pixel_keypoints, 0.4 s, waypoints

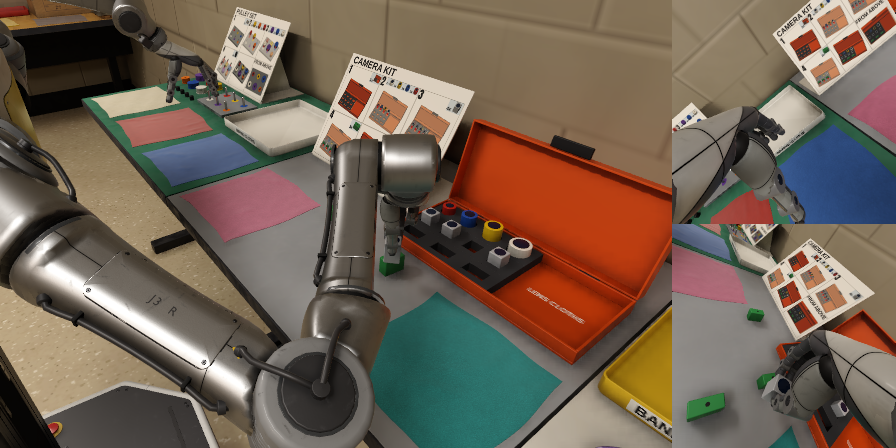R 101 29 820, -1 83 55, 18 -54 82, 24, tips 15 28 134, 25 69 135, 6 69 135, -12 47 60. L -387 -348 1246, 0 83 56, -85 29 -44, 104, tips 9 10 133, 25 -112 135, 6 -113 135, -11 -113 131. Base. Camera 585, 0 -83 -56

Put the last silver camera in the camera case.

R622412558609503565616493543t498514496i499493498m500494498r500500500 L349238500334313500379301500 B500500500
